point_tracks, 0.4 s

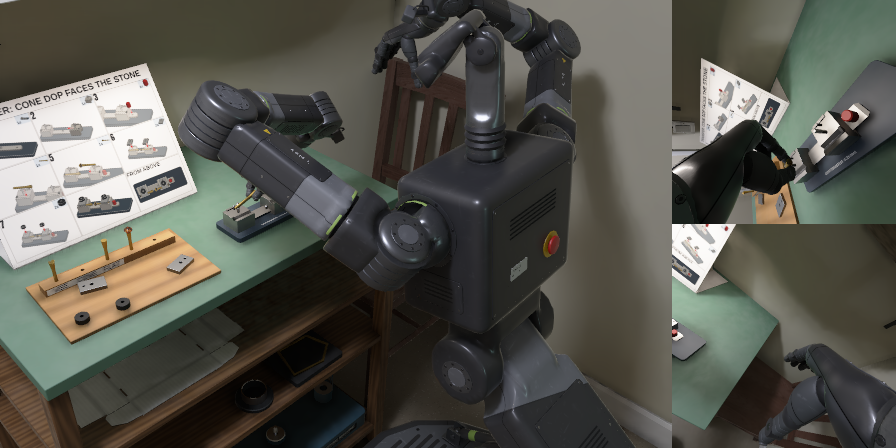R 134 -325 1504, -2 83 55, -72 -39 57, 96, tips 15 -12 123, 21 106 124, 4 106 125, -13 107 122, -28 104 102. L -170 -65 1404, -36 92 17, 74 39 -55, 0, tips 16 -36 124, 16 -54 126, 6 -45 63, -10 -43 56, -22 -42 51. Camera 810, 2 -83 -55
0: (400.0, 19.5, 1.438)
1: (417.1, 81.6, 1.471)
2: (376.1, 67.3, 1.537)
3: (0.015, -0.012, 0.123)
4: (0.021, 0.106, 0.124)
5: (0.004, 0.106, 0.125)
6: (-0.013, 0.107, 0.122)
7: (-0.028, 0.104, 0.102)
10: (271.7, 135.7, 1.384)
11: (255.0, 192.7, 1.399)
12: (248.4, 189.2, 1.410)
13: (0.016, -0.036, 0.124)
14: (0.016, -0.054, 0.126)
15: (0.006, -0.045, 0.063)
16: (-0.010, -0.043, 0.056)
17: (-0.022, -0.042, 0.051)

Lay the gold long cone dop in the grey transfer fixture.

0: (399.8, 19.6, 1.438)
1: (416.9, 81.6, 1.471)
2: (375.9, 67.3, 1.537)
10: (280.3, 148.3, 1.409)
11: (258.7, 202.7, 1.417)
12: (252.7, 198.8, 1.430)
13: (0.017, -0.048, 0.120)
14: (0.018, -0.041, 0.122)
